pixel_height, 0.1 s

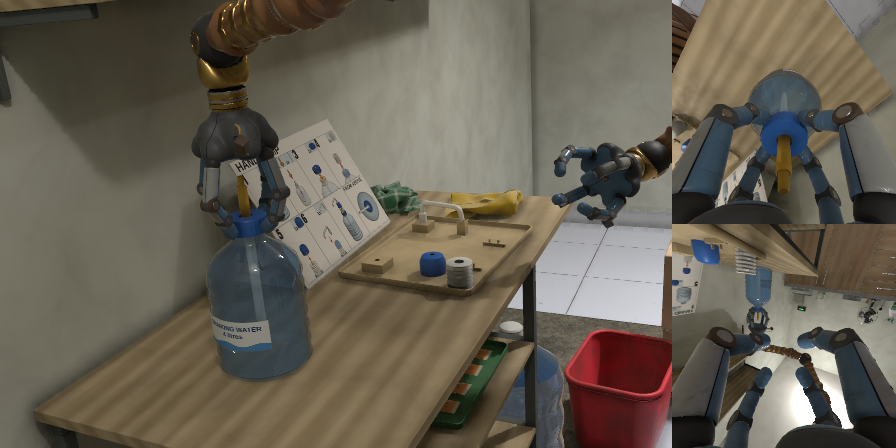R 419 451 1397, -77 -3 -63, 51 -62 -59, 60, tips 0 -40 179, 40 0 179, 0 39 179, -40 0 179. L -180 363 1127, 0 100 0, -51 0 -86, 58, tips 0 40 178, 39 0 178, 0 -38 178, -39 0 178. Camera 615, -3 32 95, 99 10 0

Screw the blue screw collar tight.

R573188165500500500499t500500500i500501500m500500500r500500500 L246221249500507500485t500475488i465501482m500537481r536499481
